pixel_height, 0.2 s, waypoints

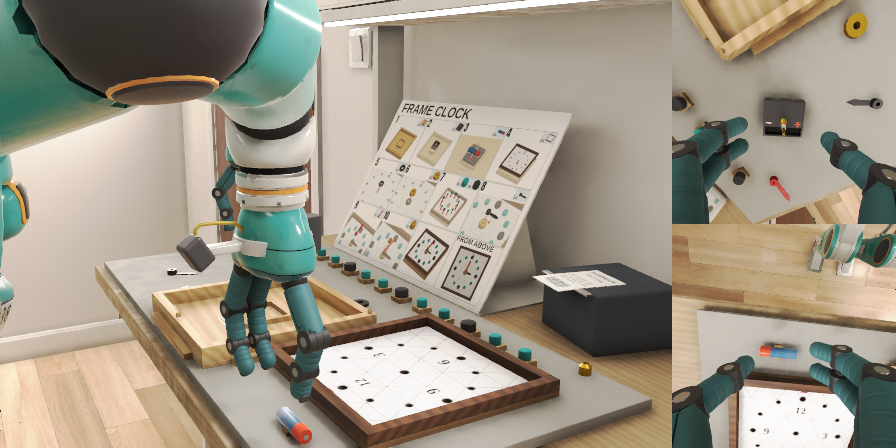R -55 263 586, -1 100 1, -61 -1 79, 53, tips 0 -37 145, 12 32 146, -12 32 146. L -126 245 1096, -1 100 0, -100 -1 7, 70, tips 0 45 146, 12 -43 147, -12 -43 147. Base. Camera 337, 0 22 97, 100 1 0

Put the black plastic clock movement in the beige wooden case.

R277377066500499499504t500499500i500505500m500505500 L256221092500501500501t500500500i500499500m500499500 B500500500
